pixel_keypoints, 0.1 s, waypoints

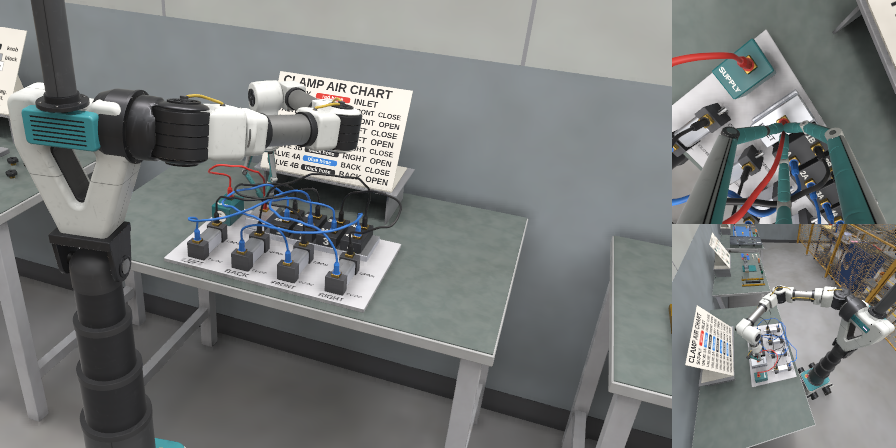R -204 -83 1890, -5 87 48, 99 0 11, 3, tips 0 -7 200, 5 3 200, -9 5 201. Base. Camera 1803, 5 -87 -48

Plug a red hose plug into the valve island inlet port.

R428397500426455501431455500t500500498i500500498m505497497 B500500500
